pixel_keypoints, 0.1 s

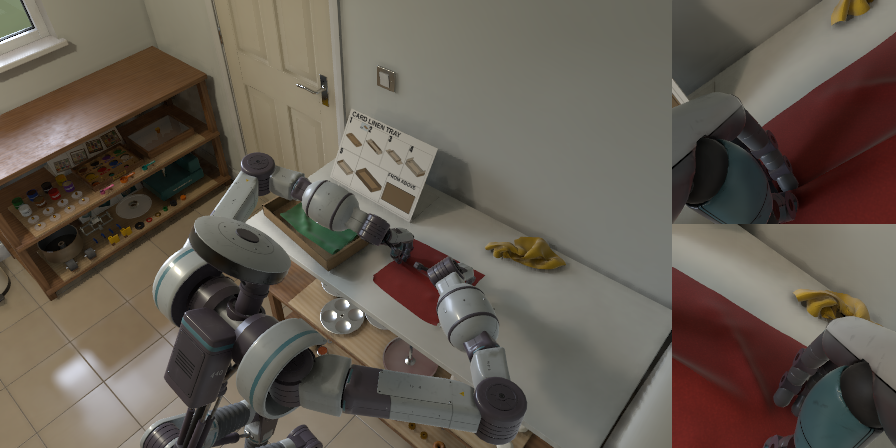R 395 229 1816, 6 70 71, 69 -55 48, 31, tips 21 32 153, 30 84 154, 6 84 154. L 227 123 1946, 6 71 70, -68 54 -49, 0, tips 23 -52 151, 30 -70 153, 6 -71 153. Base. Camera 2293, -6 -71 -71

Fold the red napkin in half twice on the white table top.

R621568502612612500623594503t500493500i500507500m500507500 L564515501561553501564548501t501493498i500506498m500501500 B500500500
